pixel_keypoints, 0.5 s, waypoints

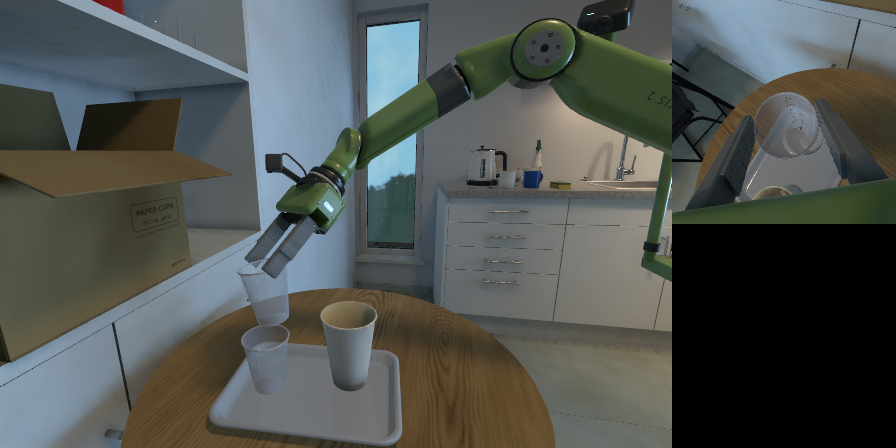R -106 58 439, -57 76 -30, -55 -8 83, 62. Camera 1130, -3 -98 -22

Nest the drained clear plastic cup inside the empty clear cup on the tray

R475531544434637547412609523
